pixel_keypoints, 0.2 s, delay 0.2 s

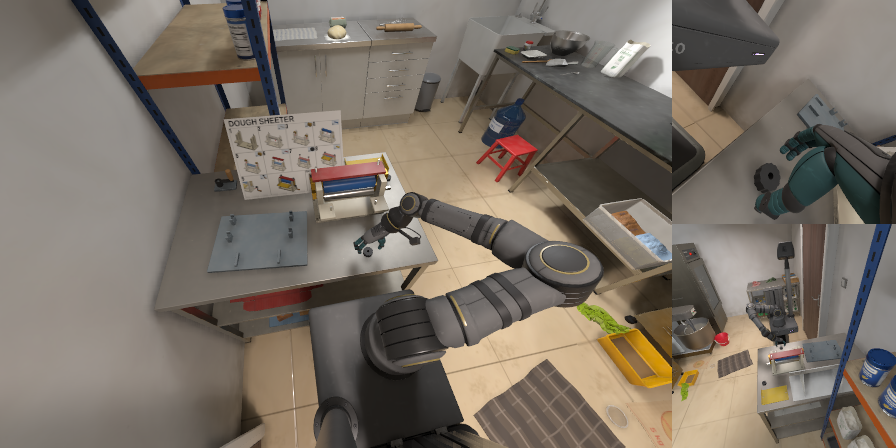R 113 82 748, 0 57 82, -98 15 -10, 57, tips 13 5 105, 18 74 106, 3 75 106. Base. Head -11 55. Camera 703, 0 -57 -82

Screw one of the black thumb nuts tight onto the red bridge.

R537513530541538525522542527t500510500i500493500m500494500 B500500500
